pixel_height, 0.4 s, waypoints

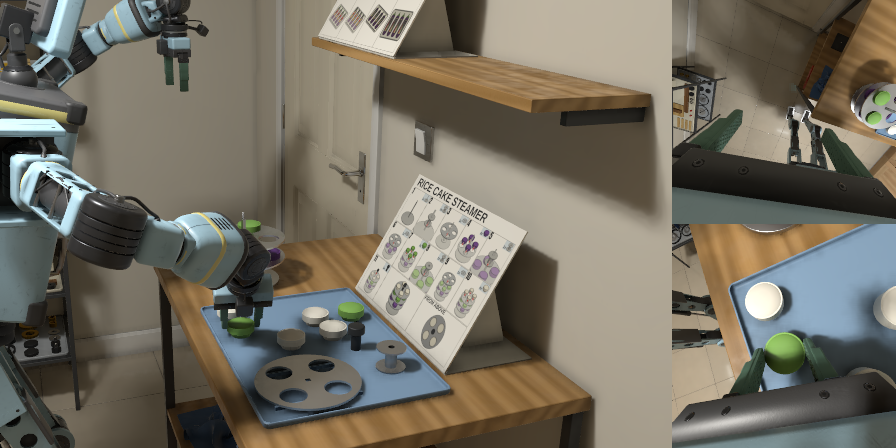R -173 690 1440, -10 87 49, 98 0 21, 53. L -409 321 2088, 0 100 0, 48 0 -88, 110. Base. Camera 725, 1 32 95, 100 -2 0

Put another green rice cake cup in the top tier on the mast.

R239300079500500500497 B500500500
